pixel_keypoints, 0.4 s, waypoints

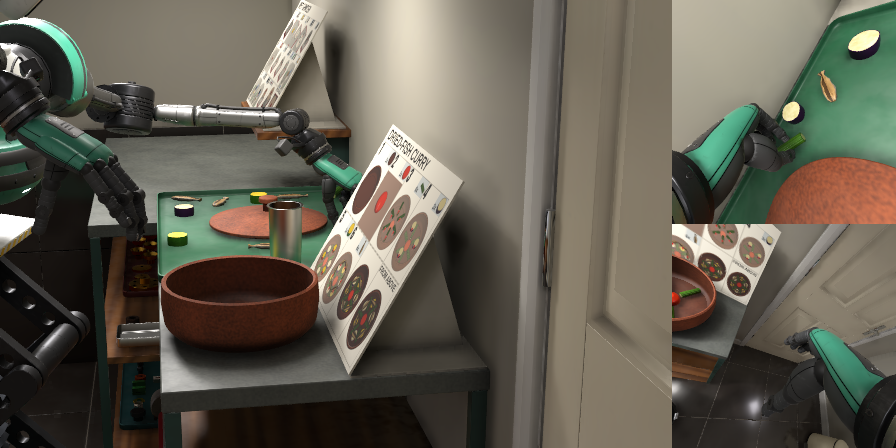R -289 2 1242, 1 96 27, 100 2 -9, 96, tips 15 -12 123, 21 106 124, 4 106 125, -13 107 122, -28 104 102. L 16 -2 2102, 3 95 32, -93 -9 35, 4, tips 15 -32 125, 16 -60 127, 6 -44 74, -9 -40 66, -21 -39 59. Base. Camera 582, 0 -96 -27

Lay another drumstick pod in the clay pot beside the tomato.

R247350500t500500500i500500500r500500500 L506399498503487498511488499t501487495i502514495m500500495r500500495l501500497 B500500500
